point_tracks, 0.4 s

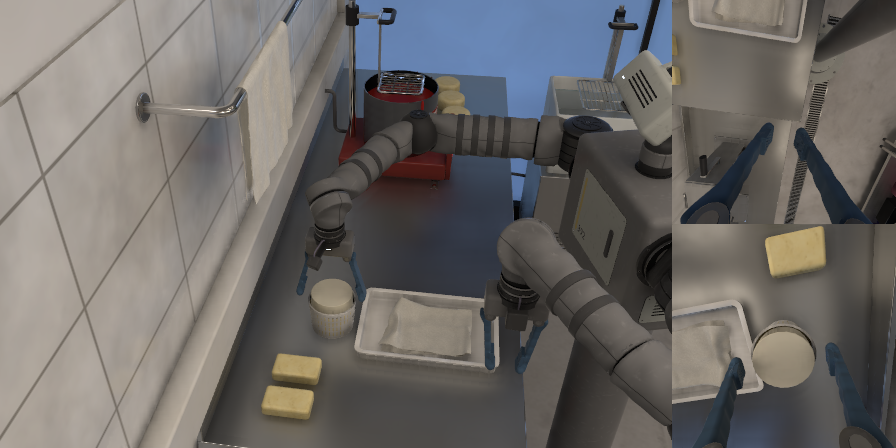R -10 150 1572, 2 80 60, -98 -9 15, 124. L 291 233 1203, 1 80 60, 98 10 -16, 33. Camera 1168, -2 -80 -60
0: (329.2, 248.4, 1.500)
1: (362.3, 293.4, 1.561)
2: (299.0, 286.7, 1.583)
10: (514.2, 308.1, 1.131)
11: (520.5, 361.2, 1.199)
12: (488.8, 357.2, 1.207)

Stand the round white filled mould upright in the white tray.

0: (329.8, 261.7, 1.522)
1: (362.1, 305.8, 1.584)
2: (299.7, 298.8, 1.605)
